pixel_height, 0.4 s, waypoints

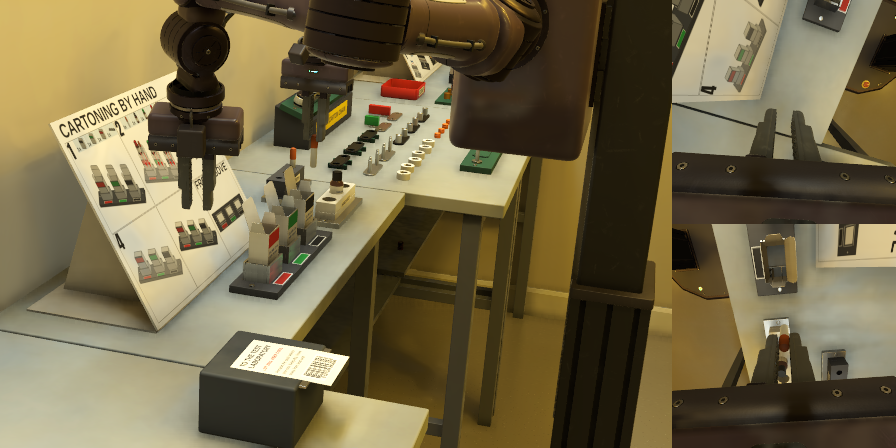R -10 441 1766, 0 100 1, -96 0 27, 11. L -152 427 1334, 1 98 17, 100 0 -5, 15. Base. Camera 612, 2 32 95, 100 -6 0

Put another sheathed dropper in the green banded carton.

R287156169499500500498 L196198185500500500500 B500500500
